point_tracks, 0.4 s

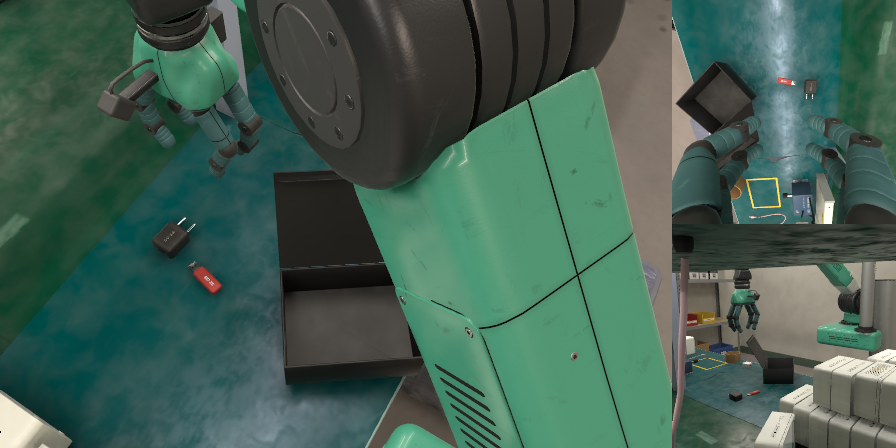R -141 -88 631, -3 52 85, -84 -48 26, 51, tips 18 -33 146, 18 34 146, -18 34 146, -18 -34 146. Camera 765, 4 -52 -86
0: (180.4, 53.3, 0.529)
1: (228.3, 154.9, 0.622)
2: (176.2, 124.9, 0.641)
3: (0.018, -0.033, 0.146)
4: (0.018, 0.034, 0.146)
5: (-0.018, 0.034, 0.146)
6: (-0.018, -0.034, 0.146)

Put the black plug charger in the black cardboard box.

0: (139.6, 96.6, 0.599)
1: (186.9, 182.5, 0.692)
2: (141.2, 153.7, 0.711)
3: (0.018, -0.034, 0.146)
